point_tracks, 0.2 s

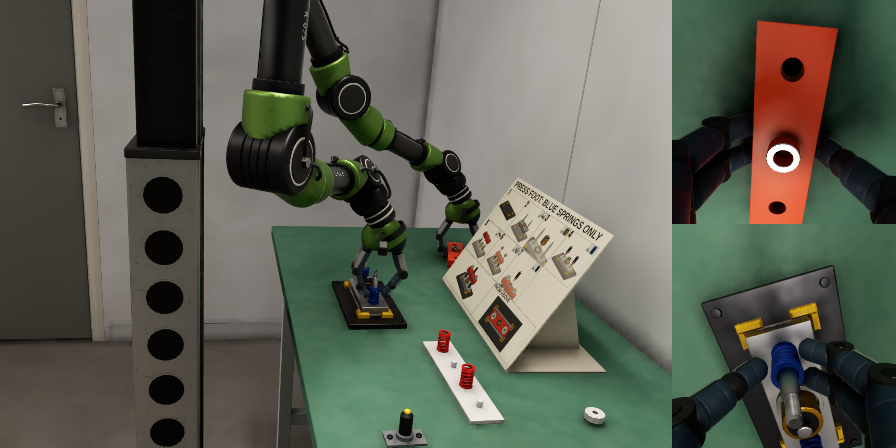R 82 133 1257, -13 95 29, -99 -12 -3, 23, tips 0 -21 145, 12 19 147, -12 20 146. L 320 75 1637, -10 95 31, 98 14 -11, 36, tips 0 27 145, 12 -26 147, -12 -26 146. Base. Camera 1366, 7 -95 -30
0: (383.4, 232.8, 1.222)
1: (385.1, 289.2, 1.258)
2: (364.5, 286.7, 1.257)
3: (0.000, -0.021, 0.145)
4: (0.012, 0.019, 0.147)
5: (-0.012, 0.020, 0.146)
10: (461.9, 208.5, 1.600)
11: (465.2, 252.7, 1.634)
12: (444.0, 249.6, 1.640)
13: (0.000, 0.027, 0.145)
14: (0.012, -0.026, 0.147)
15: (-0.012, -0.026, 0.146)
base: (0.000, 0.000, 0.000)

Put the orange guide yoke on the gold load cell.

0: (383.4, 232.7, 1.223)
1: (386.3, 289.3, 1.258)
2: (363.3, 286.5, 1.257)
3: (0.000, -0.023, 0.146)
4: (0.012, 0.022, 0.147)
5: (-0.012, 0.022, 0.146)
10: (461.9, 208.4, 1.600)
11: (462.4, 252.3, 1.635)
12: (446.7, 250.0, 1.639)
13: (0.000, 0.010, 0.140)
14: (0.012, -0.012, 0.143)
15: (-0.012, -0.014, 0.143)
